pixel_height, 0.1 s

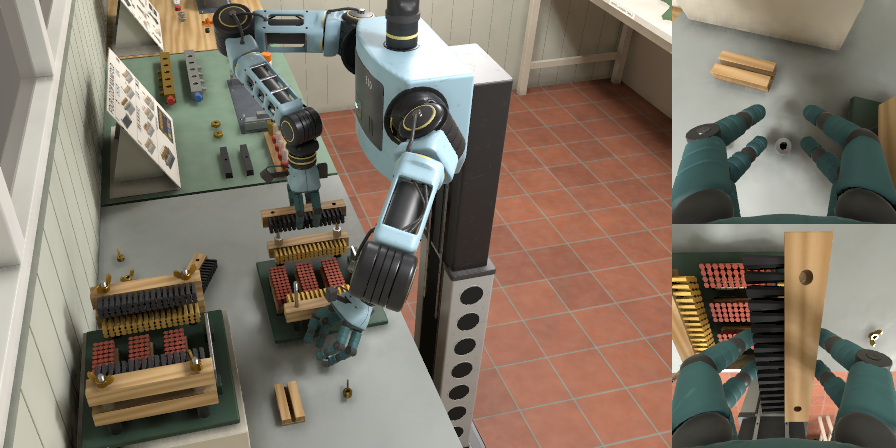R -79 940 1324, 0 100 0, -24 0 97, 51, tips 19 -32 130, 19 35 131, -19 35 131, -19 -32 131. L -40 1066 1036, -62 71 -34, -48 0 88, 35, tips 19 26 131, 19 -25 131, -19 -26 131, -19 26 131. Base. Camera 1115, -1 59 81, 100 1 0

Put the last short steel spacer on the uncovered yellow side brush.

R307209173501499500485t500523493i500462487m500463487r500535487 L321354031500500500499i500500500 B500500500
